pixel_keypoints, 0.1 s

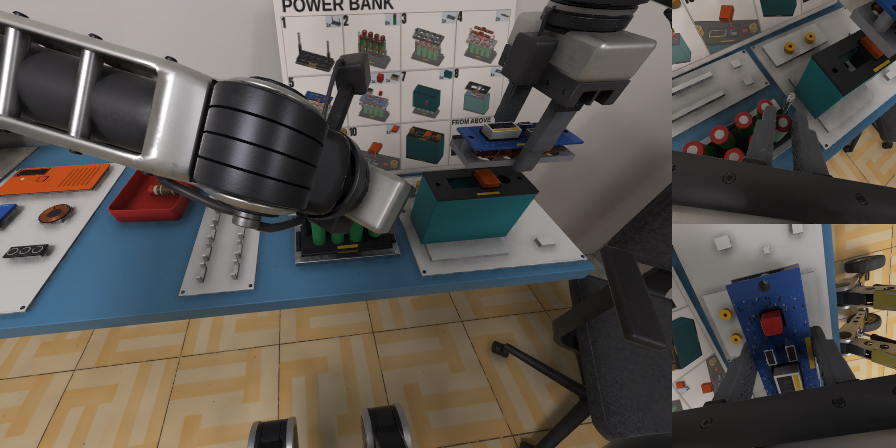R 213 -94 322, 0 67 74, 12 74 -66, 50. L 54 -34 335, 46 3 89, 79 46 -42, 17. Base. Camera 328, 0 -67 -74

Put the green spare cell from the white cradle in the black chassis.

R740201498661364489689404509 L498448535546472535534462514 B500500500
